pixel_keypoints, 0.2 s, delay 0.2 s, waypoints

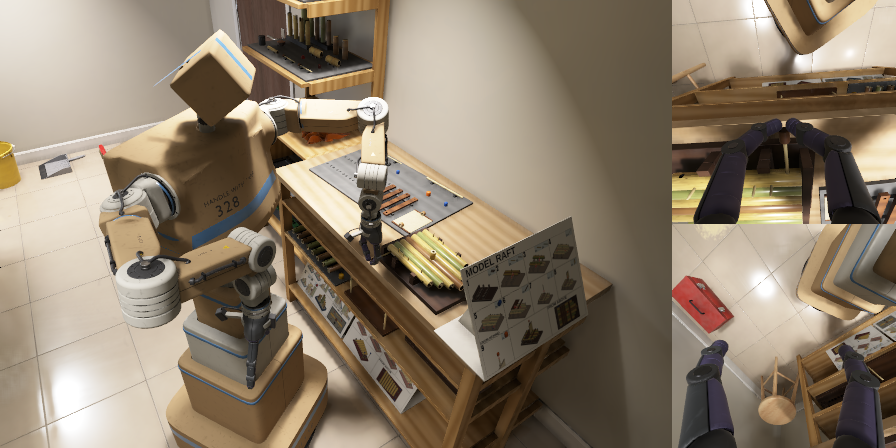R -175 298 1045, -6 81 58, 10 -58 81, 126, tips 0 -74 146, 0 74 147. L 107 110 1434, 4 78 63, -51 -52 68, 3, tips 0 10 146, 0 -10 147. Base. Camera 1010, 1 -80 -60

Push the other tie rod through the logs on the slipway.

R421639500415734500430656500t500500500i500500500 L536505503535548500537551505t500499500i500501499
